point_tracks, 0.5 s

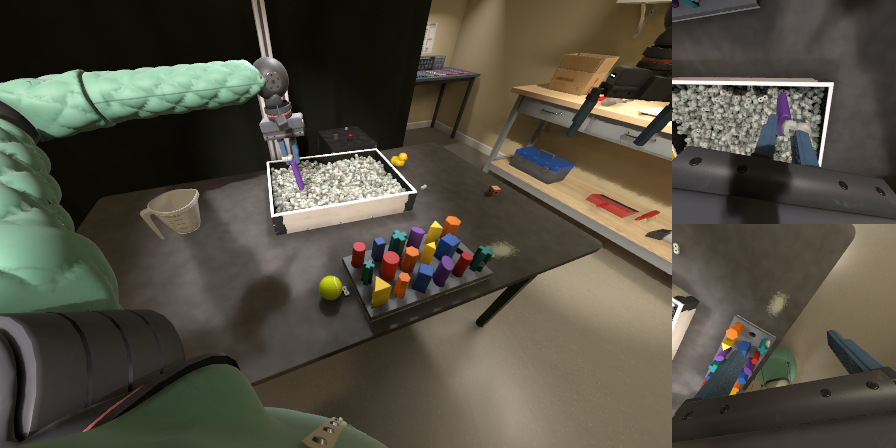R 595 -197 493, 0 74 68, 91 28 -30, 110. L -132 -196 678, 13 73 67, -99 12 7, 18. Base. Head 24 42. Camera 590, 0 -74 -68
0: (658.1, 68.0, 0.412)
1: (568.9, 129.3, 0.513)
2: (644.5, 138.4, 0.474)
10: (279.8, 116.9, 0.598)
11: (285.3, 159.2, 0.680)
12: (297.7, 157.5, 0.677)
base: (0.000, 0.000, 0.000)
head: (0.423, 0.736)

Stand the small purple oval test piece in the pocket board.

0: (658.3, 67.8, 0.412)
1: (568.9, 129.1, 0.513)
2: (644.6, 138.2, 0.473)
10: (327.2, 123.1, 0.572)
11: (327.5, 166.3, 0.653)
12: (337.4, 164.8, 0.653)
